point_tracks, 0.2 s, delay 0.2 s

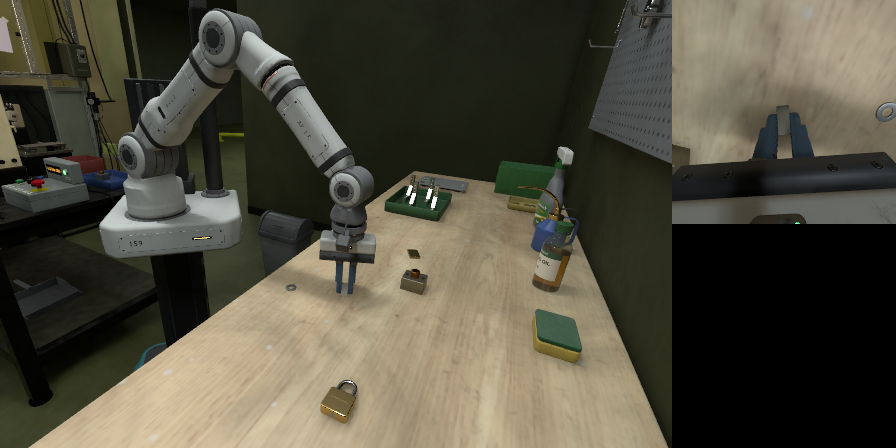R 19 136 719, -5 93 38, -100 -7 4, 13. Camera 409, 5 -93 -38
0: (347.4, 235.1, 0.674)
1: (351.4, 286.4, 0.718)
2: (336.2, 285.2, 0.719)

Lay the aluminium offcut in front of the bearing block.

0: (348.4, 230.7, 0.673)
1: (351.2, 282.2, 0.718)
2: (338.4, 281.1, 0.719)
